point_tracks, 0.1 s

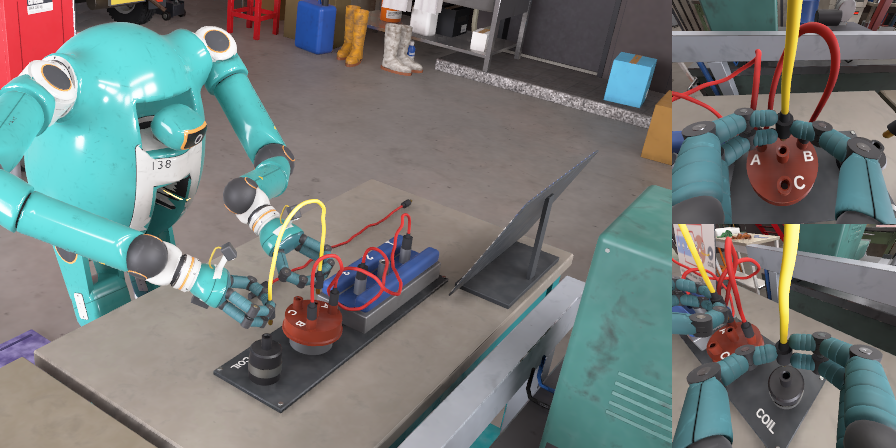R -110 146 1375, 87 40 28, 9 44 -89, 11, tips 0 -15 130, 12 12 130, -12 14 131. L -30 105 1474, 66 69 -31, -65 32 -69, 11, tips 0 15 130, 12 -14 129, -12 -14 132. Base. Camera 922, 10 -89 -45
0: (207.8, 281.5, 1.341)
1: (271.3, 302.8, 1.389)
2: (271.7, 312.3, 1.361)
3: (0.000, -0.015, 0.130)
4: (0.012, 0.012, 0.130)
5: (-0.012, 0.014, 0.131)
10: (277.8, 235.1, 1.511)
11: (313.2, 282.8, 1.463)
12: (324.5, 276.6, 1.485)
13: (0.000, 0.015, 0.130)
14: (0.012, -0.014, 0.129)
15: (-0.012, -0.014, 0.132)
base: (0.000, 0.000, 0.000)

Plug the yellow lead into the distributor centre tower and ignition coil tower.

0: (207.8, 281.6, 1.341)
1: (271.3, 304.5, 1.384)
2: (271.5, 310.7, 1.366)
3: (0.000, -0.006, 0.126)
4: (0.012, 0.004, 0.125)
5: (-0.012, 0.003, 0.125)
10: (278.1, 235.4, 1.512)
11: (315.3, 282.2, 1.467)
12: (322.5, 278.4, 1.481)
13: (0.000, 0.004, 0.123)
14: (0.012, -0.008, 0.126)
15: (-0.012, -0.003, 0.125)
